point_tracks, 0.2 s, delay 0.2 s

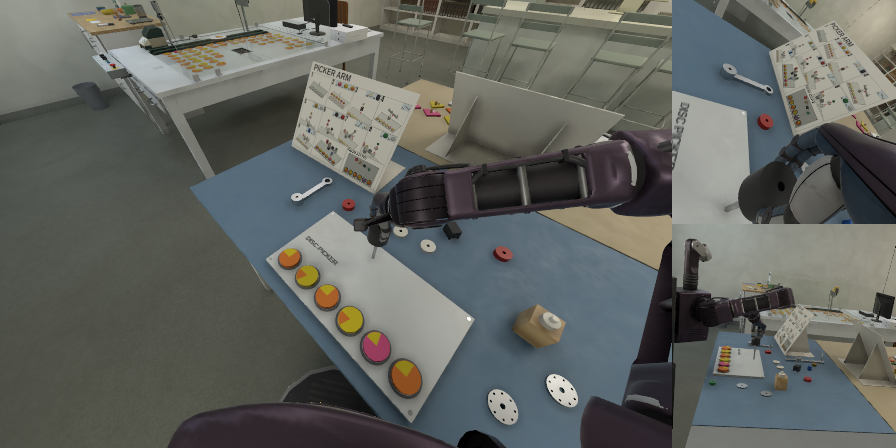R 94 7 480, 3 63 78, -10 -77 63, 39, tips 12 12 104, 21 63 106, 5 64 105, -9 36 47, -18 35 42. Base. Camera 512, 0 -63 -78
0: (387.3, 183.5, 0.387)
1: (381.9, 237.5, 0.462)
2: (375.9, 215.9, 0.499)
3: (0.012, 0.012, 0.104)
4: (0.021, 0.063, 0.106)
5: (0.005, 0.064, 0.105)
6: (-0.009, 0.036, 0.047)
7: (-0.018, 0.035, 0.042)
base: (0.000, 0.000, 0.000)

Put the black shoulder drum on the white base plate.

0: (382.7, 203.3, 0.425)
1: (377.7, 247.4, 0.505)
2: (373.6, 231.7, 0.533)
3: (0.014, 0.035, 0.099)
4: (0.020, 0.051, 0.104)
5: (0.005, 0.052, 0.102)
6: (-0.009, 0.035, 0.047)
